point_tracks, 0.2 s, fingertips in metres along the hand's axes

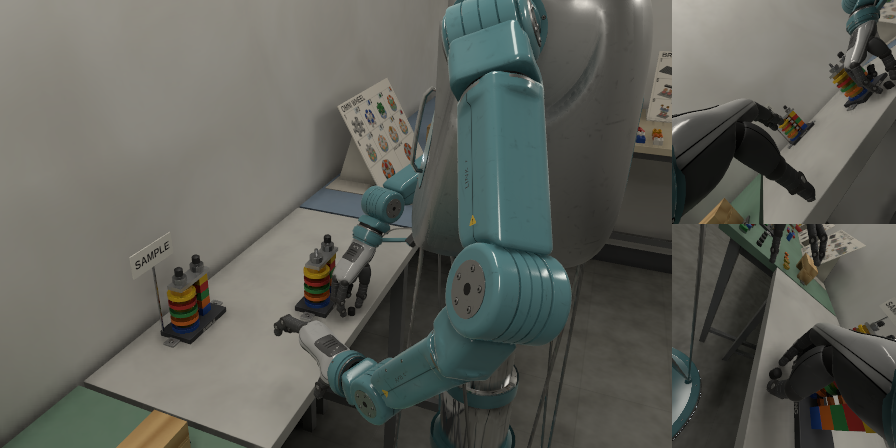R 31 171 1231, 0 90 44, -72 30 -62, 16, tips 15 25 124, 15 69 126, 7 44 74. L -56 223 978, -41 48 78, 49 83 -25, 96, tips 15 12 123, 21 -106 124, 4 -106 125. Base. Camera 710, 0 -90 -44
0: (350.6, 255.1, 1.179)
1: (356.1, 302.4, 1.243)
2: (343.7, 309.3, 1.220)
3 thumb: (0.015, 0.025, 0.124)
4 index: (0.015, 0.069, 0.126)
5 middle: (0.007, 0.044, 0.074)
10: (330.3, 334.7, 0.884)
11: (318.1, 390.7, 0.963)
12: (284.2, 327.9, 0.992)
13 thumb: (0.015, 0.012, 0.123)
14 index: (0.021, -0.106, 0.124)
15 middle: (0.004, -0.106, 0.125)
base: (0.000, 0.000, 0.000)

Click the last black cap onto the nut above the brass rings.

0: (350.1, 255.8, 1.178)
1: (355.6, 303.1, 1.242)
2: (343.3, 310.0, 1.220)
4 index: (0.015, 0.068, 0.126)
